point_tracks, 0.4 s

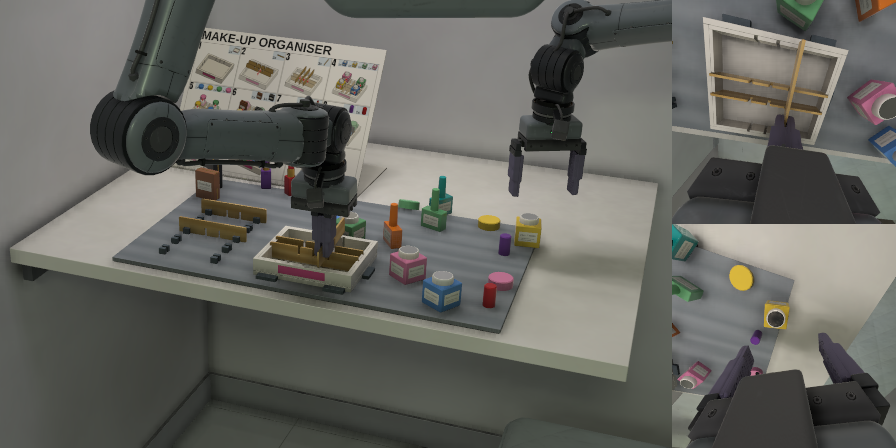R 356 -64 1771, -3 92 40, 99 -3 14, 94. L -19 37 1668, 0 88 47, 95 16 -28, 2. Base. Camera 767, 3 -92 -40
0: (550.4, 118.9, 1.723)
1: (510.5, 186.6, 1.763)
2: (574.3, 184.8, 1.779)
10: (323.2, 178.7, 1.612)
11: (329.8, 246.9, 1.665)
12: (316.7, 244.6, 1.672)
base: (0.000, 0.000, 0.000)

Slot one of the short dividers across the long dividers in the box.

0: (550.6, 118.8, 1.723)
1: (510.7, 186.6, 1.763)
2: (574.5, 184.8, 1.779)
10: (322.5, 182.4, 1.615)
11: (328.6, 250.2, 1.668)
12: (316.7, 248.1, 1.674)
